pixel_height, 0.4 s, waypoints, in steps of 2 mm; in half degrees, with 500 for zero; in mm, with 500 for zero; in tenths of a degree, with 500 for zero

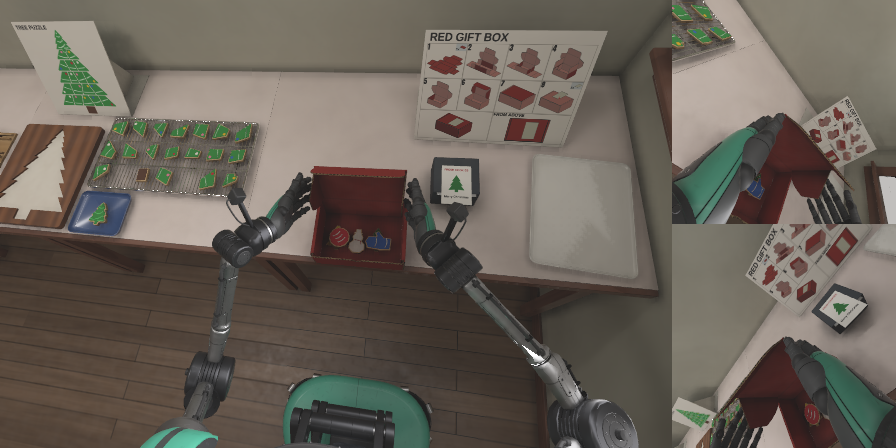R 14 713 332, -88 17 44, 46 54 70, 29, tips 55 104 74, 27 143 97, 4 153 101, -17 142 101, -39 122 87. L -113 714 345, 97 18 17, 24 -54 -81, 30, tips 56 -104 75, 27 -143 97, 4 -153 102, -18 -143 99, -40 -123 86. Base. Camera 1764, -11 92 38, 99 12 0

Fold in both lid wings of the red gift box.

R379204525501500500501t500500500i500500500m500500500r500501497l499502498 L327201525501500499501t500500500i500501501m500500500r500500498l501500500 B500500500
